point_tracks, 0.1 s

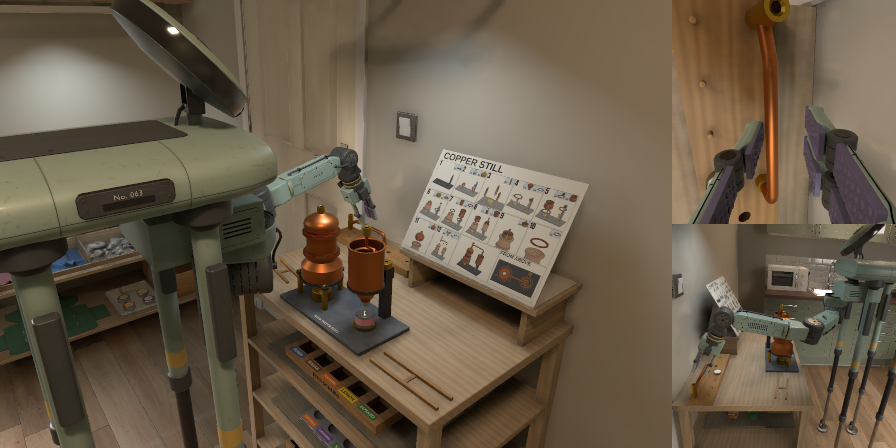R 105 -22 1686, 33 75 57, 73 -59 36, 33. Base. Camera 715, 0 -93 -38
0: (354.9, 189.1, 1.617)
1: (360.0, 221.2, 1.676)
2: (370.9, 212.2, 1.695)
base: (0.000, 0.000, 0.000)

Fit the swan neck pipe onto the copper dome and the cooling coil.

0: (355.2, 194.5, 1.624)
1: (360.3, 226.4, 1.684)
2: (371.1, 217.4, 1.702)
